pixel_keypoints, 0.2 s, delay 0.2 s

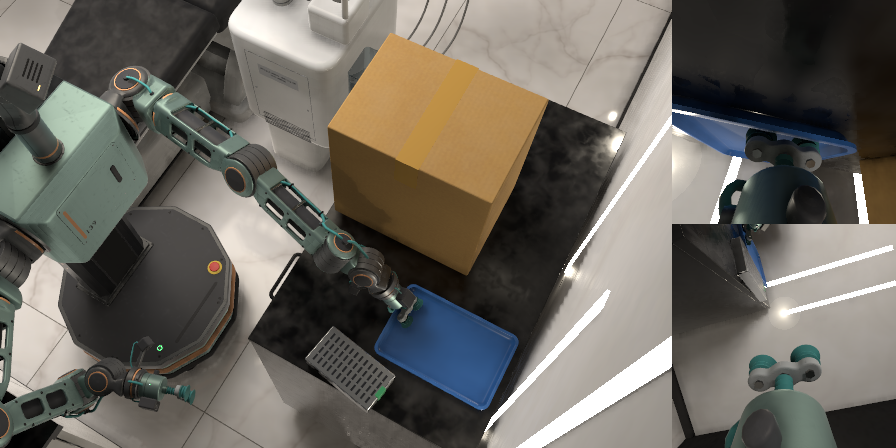R -307 360 1506, 98 18 -13, -4 -41 -91, 40. L 176 206 1636, 58 60 55, 50 -80 34, 40. Camera 1587, -4 -42 -91

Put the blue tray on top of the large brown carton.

R301736500 L547590499581616499569649499
